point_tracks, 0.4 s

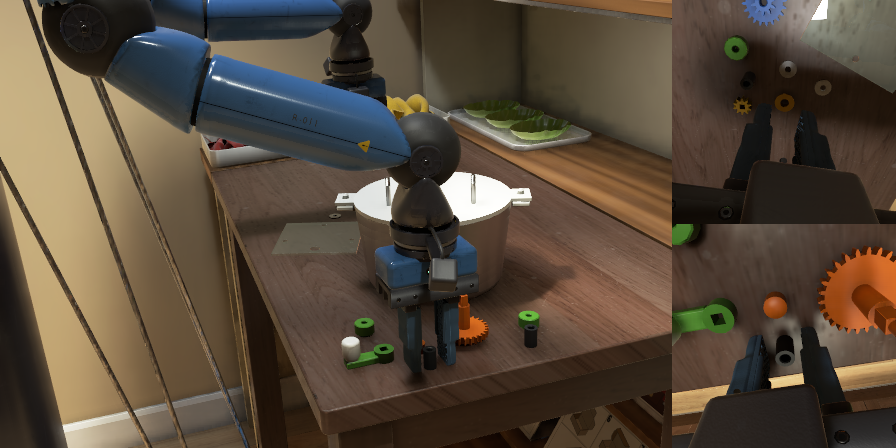R 100 138 819, 8 93 35, 96 -16 22, 28. L 36 -114 1245, 8 93 36, -98 14 -13, 22. Base. Camera 447, -8 -93 -36
0: (424.3, 248.8, 0.776)
1: (407.4, 356.6, 0.814)
2: (449.2, 347.5, 0.824)
10: (351.7, 79.1, 1.202)
11: (344.8, 154.4, 1.243)
12: (369.8, 151.1, 1.248)
base: (0.000, 0.000, 0.000)

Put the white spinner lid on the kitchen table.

0: (424.9, 248.8, 0.776)
1: (407.8, 356.6, 0.813)
2: (449.6, 347.6, 0.824)
10: (373.2, 48.6, 1.102)
11: (363.9, 131.1, 1.144)
12: (391.6, 128.8, 1.145)
